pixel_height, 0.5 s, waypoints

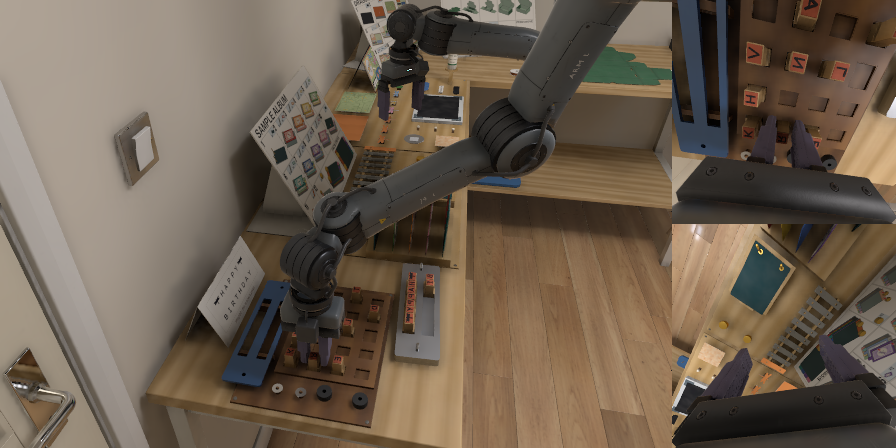R 150 526 1220, 0 100 0, -84 0 -55, 94. L -49 703 598, 0 100 0, 98 0 -21, 24. Base. Camera 735, -1 58 81, 100 2 0

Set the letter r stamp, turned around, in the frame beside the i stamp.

R399108210 L314353032500500500476 B500500500
